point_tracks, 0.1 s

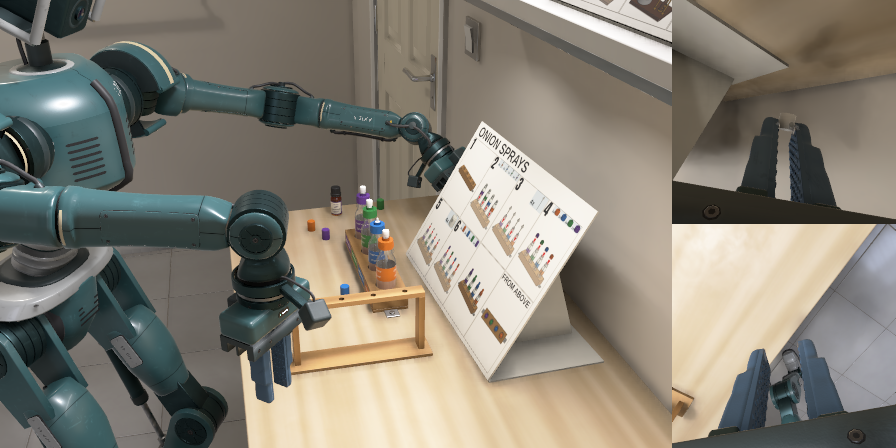R -74 188 896, 4 90 44, -54 39 -75, 24. L 297 -42 1538, 63 75 -20, 65 -37 67, 11. Base. Camera 1575, -4 -90 -44
0: (264.3, 295.2, 0.844)
1: (283.6, 372.3, 0.912)
2: (261.2, 392.4, 0.880)
10: (442.3, 159.0, 1.562)
11: (485.0, 199.9, 1.549)
12: (477.1, 205.1, 1.528)
base: (0.000, 0.000, 0.000)

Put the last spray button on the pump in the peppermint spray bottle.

0: (264.1, 295.1, 0.844)
1: (283.5, 372.2, 0.912)
2: (261.1, 392.3, 0.880)
10: (429.6, 142.6, 1.547)
11: (465.4, 188.6, 1.521)
12: (458.5, 191.5, 1.510)
